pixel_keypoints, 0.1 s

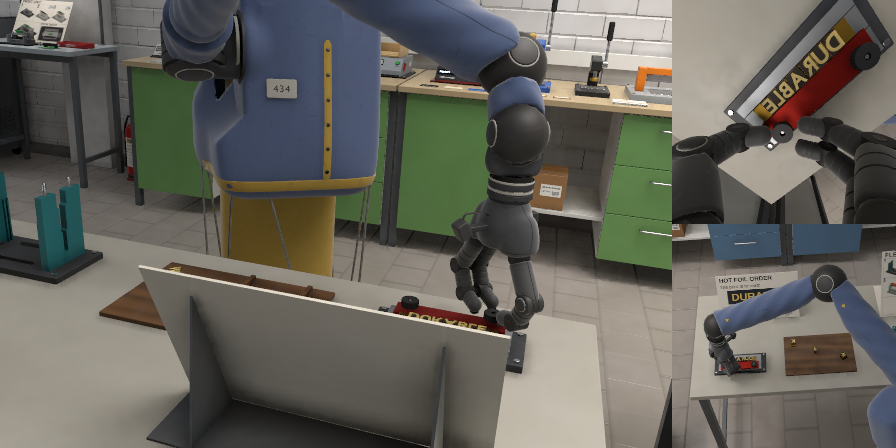R 223 131 941, -4 94 34, -40 -33 86, 28, tips 0 -26 159, 15 25 160, -15 25 160. Base. Camera 1358, 4 -94 -35

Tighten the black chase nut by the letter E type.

R665519499670643506639626493t500500500i500501500m500500500 B500500500
